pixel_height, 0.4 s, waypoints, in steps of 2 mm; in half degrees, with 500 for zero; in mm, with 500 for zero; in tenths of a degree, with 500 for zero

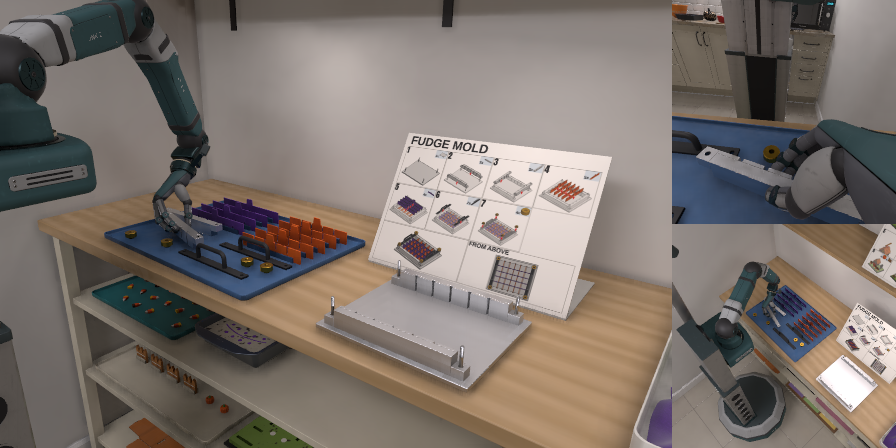R -373 419 1209, 40 83 -39, -82 14 -56, 14, tips 14 33 124, 23 61 126, 6 63 125. Base. Camera 1309, 0 33 95, 100 0 0

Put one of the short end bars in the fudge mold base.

R180206468500502499486t503525490i499486495m500488495 B500500500
